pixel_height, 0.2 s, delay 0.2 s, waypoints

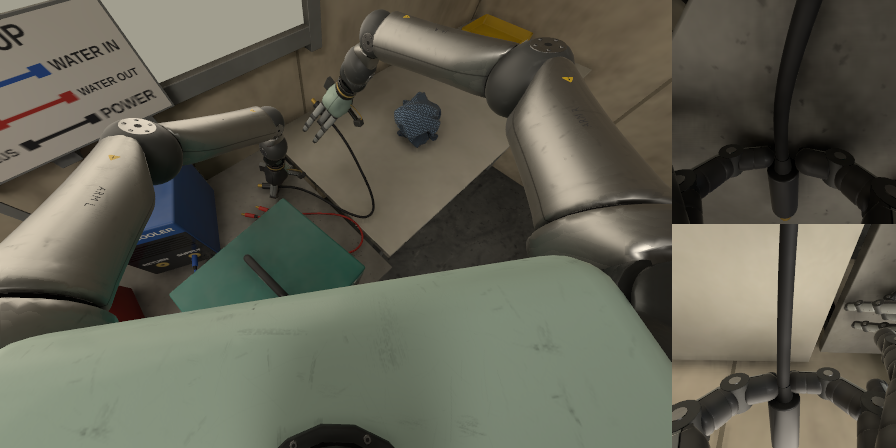R -30 510 629, -37 88 30, -63 -1 -77, 4, tips 0 -12 127, 23 78 145, 0 9 130, -23 78 145. L -216 695 491, -18 98 8, -16 5 -99, 15, tips 0 18 129, 23 -100 131, 0 -15 130, -23 -103 129. Base. Camera 697, 0 90 44, 100 0 0

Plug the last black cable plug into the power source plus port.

R326120187500501500496t500516490i500500500m500472478r500500500 L277187002500501500488t500494496i500500499m500512494r500502503 B500500500
